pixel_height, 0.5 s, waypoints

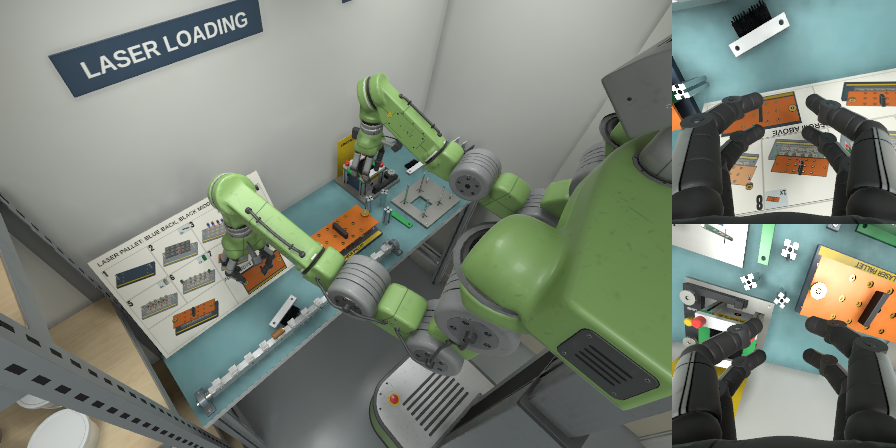R 94 712 770, -1 100 0, -49 -1 -87, 40, tips 18 -28 147, 18 28 147, -18 28 147, -18 -28 147. L -210 749 457, -3 100 -7, -85 -6 -52, 40, tips 18 28 147, 18 -28 146, -18 -28 147, -18 27 146. Base. Camera 874, 0 78 62, 100 0 0

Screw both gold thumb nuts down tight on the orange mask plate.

R366170162500500500499t500500500i500500500m500500500r500501500 L231280121508467498501i500500500m500500500r500499500 B500500500
